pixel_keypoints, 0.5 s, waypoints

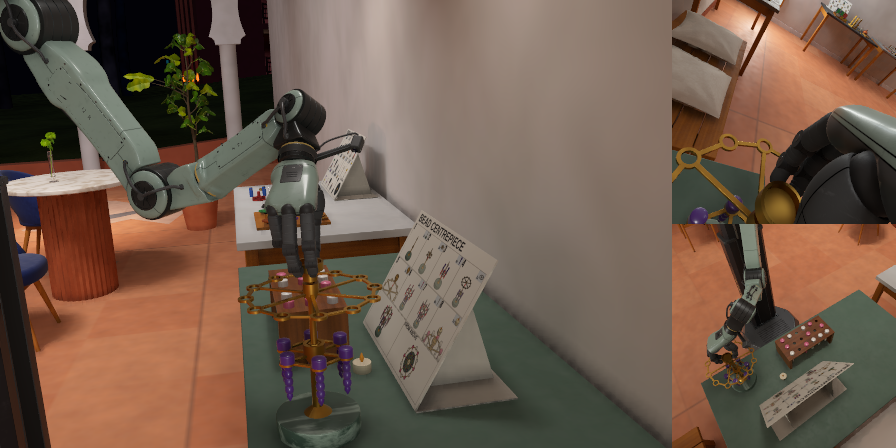R -43 60 1036, 10 98 19, -19 21 -96, 38, tips 20 27 148, 31 84 149, 8 84 149, -13 52 67. Camera 594, -5 -97 -23

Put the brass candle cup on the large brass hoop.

R464445500477548502467564498t500497500i500501500m500501500r500500500
